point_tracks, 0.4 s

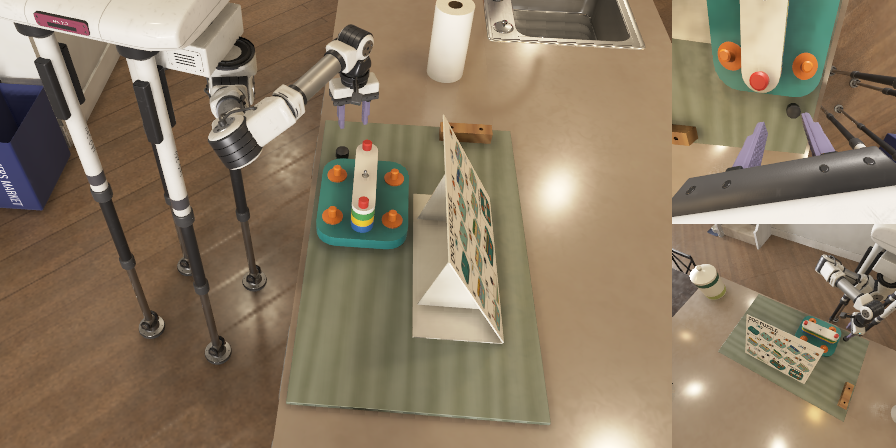R 43 -257 1627, 0 66 75, -96 20 -18, 49. Base. Camera 1226, 1 -65 -76
0: (353.3, 79.8, 1.537)
1: (365.4, 117.3, 1.633)
2: (338.8, 122.0, 1.621)
base: (0.000, 0.000, 0.000)

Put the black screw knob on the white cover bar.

0: (344.2, 94.2, 1.604)
1: (355.7, 128.3, 1.703)
2: (331.0, 134.5, 1.686)
